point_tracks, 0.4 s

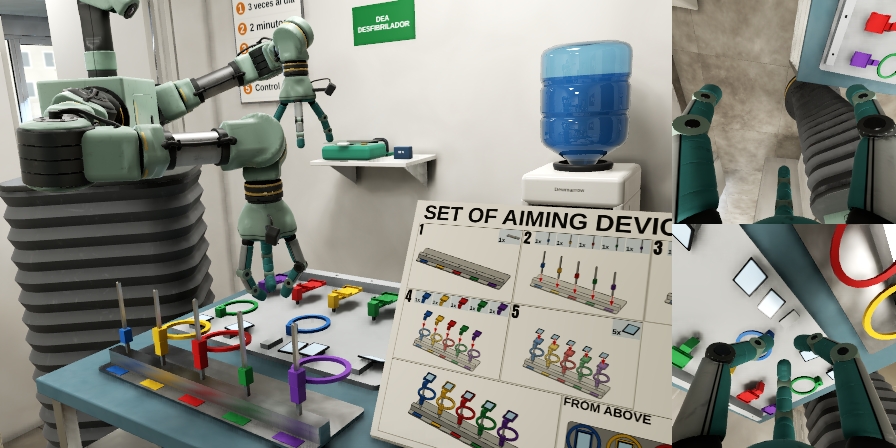R -104 105 969, 5 96 27, -95 -3 31, 28, tips 0 -22 147, 19 11 146, -19 11 146. L -85 -202 1425, 6 98 21, 6 21 -98, 142, tips 0 82 147, 71 -41 147, -71 -41 147. Base. Camera 407, -6 -98 -21
0: (265.2, 216.3, 0.937)
1: (284.9, 288.0, 0.962)
2: (258.0, 286.0, 0.977)
3: (0.000, -0.022, 0.147)
4: (0.019, 0.011, 0.146)
5: (-0.019, 0.011, 0.146)
10: (296.0, 87.9, 1.400)
11: (299.7, 141.5, 1.346)
12: (299.7, 136.7, 1.504)
13: (0.000, 0.082, 0.147)
14: (0.071, -0.041, 0.147)
15: (-0.071, -0.041, 0.147)
base: (0.000, 0.000, 0.000)

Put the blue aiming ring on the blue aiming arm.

0: (282.9, 235.3, 0.979)
1: (301.8, 301.9, 1.011)
2: (274.0, 301.8, 1.017)
3: (0.000, -0.022, 0.146)
4: (0.019, 0.010, 0.146)
10: (296.1, 87.9, 1.399)
11: (299.8, 141.6, 1.346)
12: (299.7, 136.7, 1.504)
